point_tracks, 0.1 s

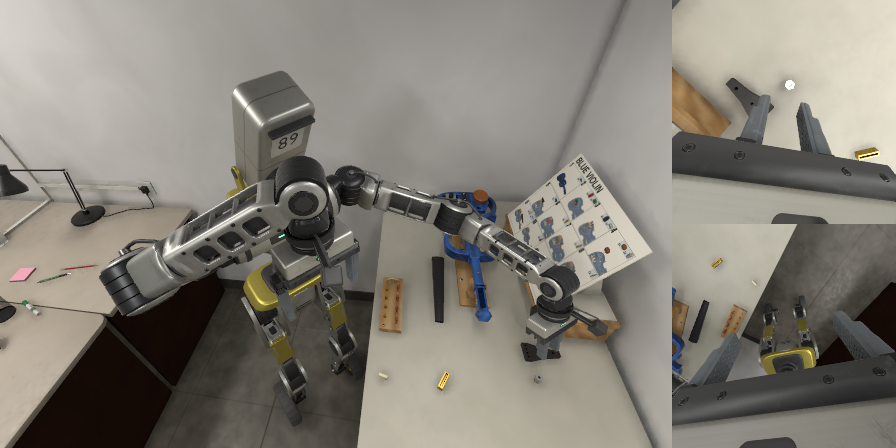R -23 112 538, 9 75 66, -83 42 -37, 110. L 519 307 807, 20 86 47, -89 36 -29, 33. Base. Camera 931, -9 -75 -66
0: (310.9, 238.8, 0.458)
1: (353.1, 272.3, 0.562)
2: (285.8, 312.3, 0.514)
10: (552.3, 312.4, 0.751)
11: (539.5, 353.5, 0.799)
12: (554.7, 343.3, 0.814)
base: (0.000, 0.000, 0.000)

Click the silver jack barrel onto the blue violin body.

0: (311.0, 238.8, 0.459)
1: (353.3, 272.2, 0.562)
2: (286.0, 312.2, 0.514)
10: (550.2, 326.8, 0.758)
11: (538.6, 367.0, 0.806)
12: (553.3, 356.2, 0.822)
